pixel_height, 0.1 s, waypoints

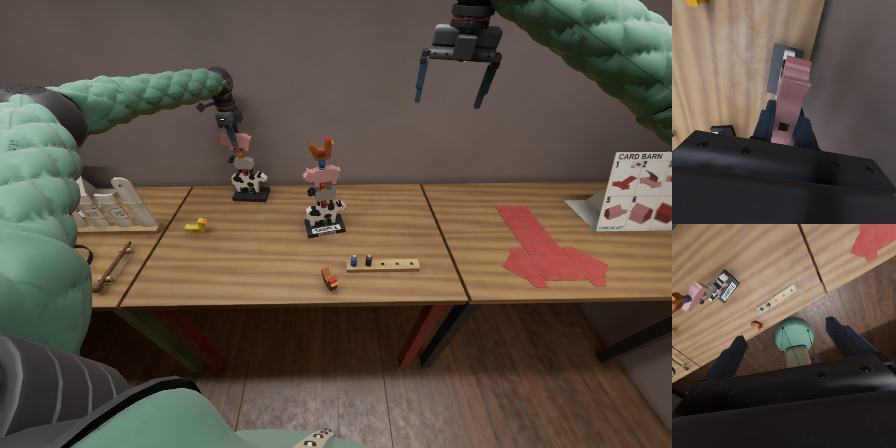R 236 193 572, 0 100 0, 96 0 -30, 110. L -388 472 931, 0 100 0, 5 0 100, 24. Base. Camera 739, 0 70 71, 100 0 0

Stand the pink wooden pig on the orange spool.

R447097546500500500500 L235141264500500500476 B500500500
